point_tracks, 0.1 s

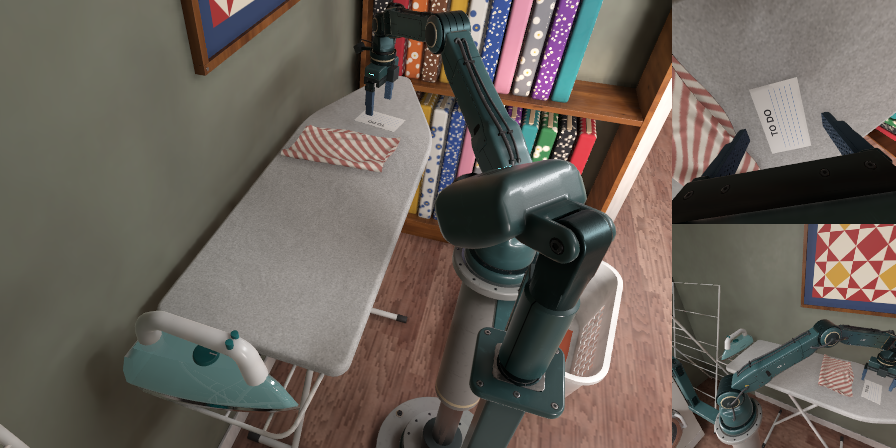R 121 -343 1378, -1 74 67, 53 -57 63, 100. Camera 1599, 0 -74 -67
0: (381.3, 60.6, 1.298)
1: (367.7, 110.5, 1.340)
2: (387.8, 93.0, 1.416)

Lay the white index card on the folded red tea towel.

0: (382.8, 60.9, 1.295)
1: (369.9, 111.2, 1.336)
2: (389.2, 93.5, 1.414)
